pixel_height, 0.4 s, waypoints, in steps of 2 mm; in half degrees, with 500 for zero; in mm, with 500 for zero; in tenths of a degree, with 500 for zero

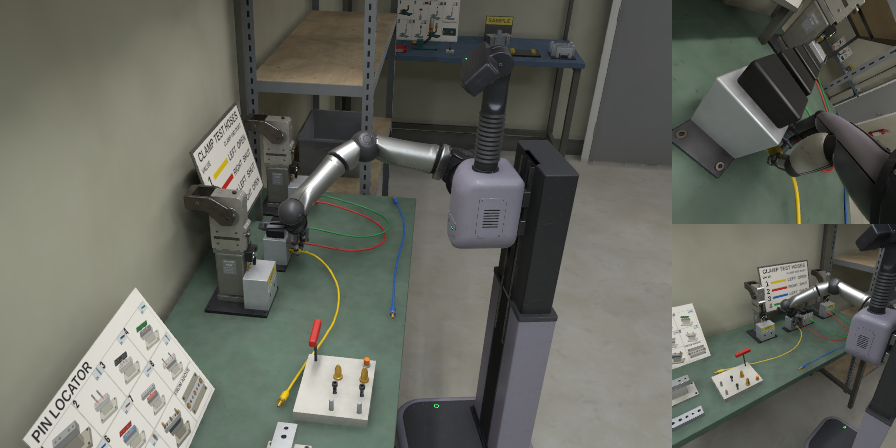R -106 993 1658, 2 100 0, 17 0 99, 8, tips 11 28 105, 19 50 106, 5 48 106, -8 37 47. Base. Camera 1893, 0 48 88, 100 -1 0

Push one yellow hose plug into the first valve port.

R291249451500500502492t506539477i497479490m499481488r500500500 B500501500
